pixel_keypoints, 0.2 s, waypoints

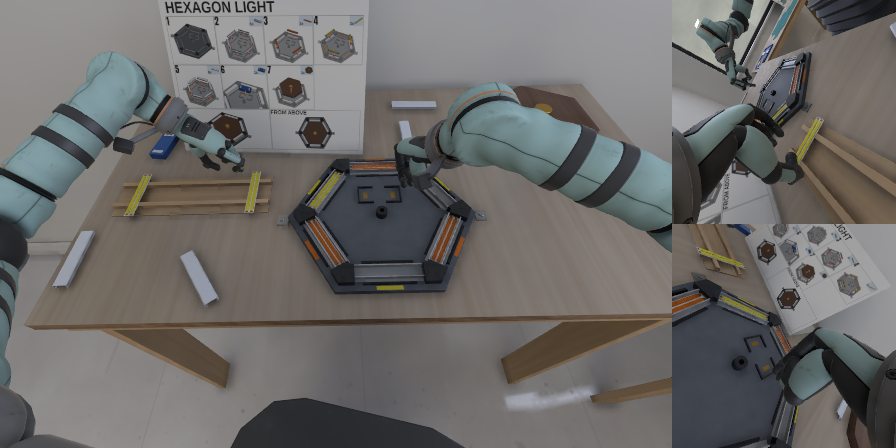R 122 -72 548, 3 59 81, -45 -71 54, 0, tips 18 37 67, 15 40 104, 5 37 62. L -206 -102 598, 16 49 86, -96 -14 26, 16, tips 14 -19 91, 14 -59 91, 6 -37 63. Base. Head 12 46. Camera 494, -3 -59 -81

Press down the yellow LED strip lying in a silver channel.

R559347518553438514548427515t501501500i500500500m500499500 L335348507364420502379421507t499501500i500500501m500500499 B500500500
